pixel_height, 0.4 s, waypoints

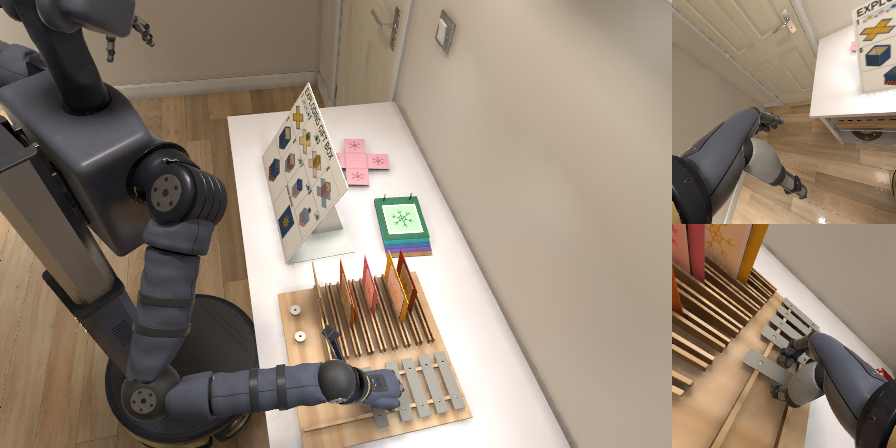R 146 977 318, 1 100 0, 97 -1 25, 32, tips 15 23 124, 24 70 125, 6 70 125, -10 40 66, -21 39 59. L -501 660 1096, 0 100 0, -66 0 -75, 96, tips 15 12 123, 21 -106 124, 4 -106 125, -13 -107 122, -28 -104 102. Base. Camera 1002, 5 78 63, 100 -6 0

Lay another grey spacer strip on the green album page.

R374394025500499500487t500506500i500492500m500492500r500500500l500500501 L130048343 B500500500
